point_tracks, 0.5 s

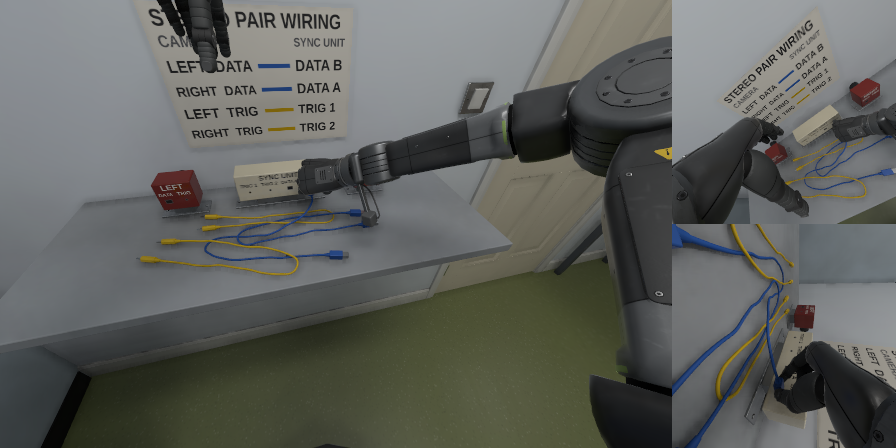R -65 -86 616, -24 1 97, -97 9 -24, 1, tips 13 37 125, 16 59 126, 7 45 63, -10 43 56, -22 42 51. L -144 -203 287, -2 76 65, 25 64 -73, 96, tips 15 12 123, 21 -106 124, 4 -106 125, -13 -107 122, -28 -104 102. Base. Camera 395, 2 -75 -66
0: (317.4, 180.7, 0.499)
1: (313.6, 188.7, 0.618)
2: (305.6, 189.2, 0.613)
3: (0.013, 0.037, 0.125)
4: (0.016, 0.059, 0.126)
5: (0.007, 0.045, 0.063)
6: (-0.010, 0.043, 0.056)
7: (-0.022, 0.042, 0.051)
10: (171.3, -119.3, 0.208)
11: (206.7, 58.0, 0.244)
12: (218.7, 45.9, 0.329)
13: (0.015, 0.012, 0.123)
14: (0.021, -0.106, 0.124)
15: (0.004, -0.106, 0.125)
16: (-0.013, -0.107, 0.122)
17: (-0.028, -0.104, 0.102)
base: (0.000, 0.000, 0.000)

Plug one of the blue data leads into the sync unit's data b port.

0: (317.8, 181.4, 0.498)
1: (313.8, 189.3, 0.617)
2: (306.0, 189.8, 0.612)
3: (0.016, 0.048, 0.122)
4: (0.017, 0.048, 0.122)
6: (-0.010, 0.042, 0.056)
10: (171.4, -119.2, 0.208)
11: (206.8, 58.1, 0.245)
12: (218.7, 45.9, 0.329)
